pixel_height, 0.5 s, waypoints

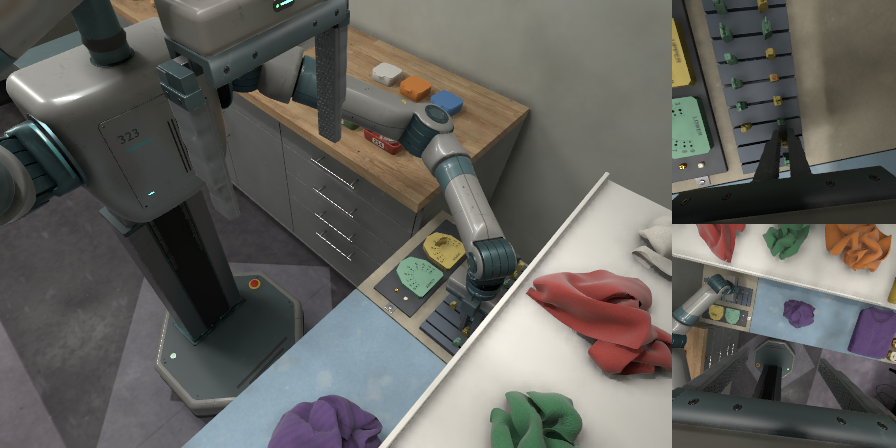R -52 264 292, 0 100 0, -65 0 -76, 128. L 304 882 407, 7 100 -7, 70 -10 -70, 13. Base. Camera 914, 0 77 63, 100 0 0

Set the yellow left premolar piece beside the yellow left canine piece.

R281161650500500500500 L470308076501513500495 B500500500
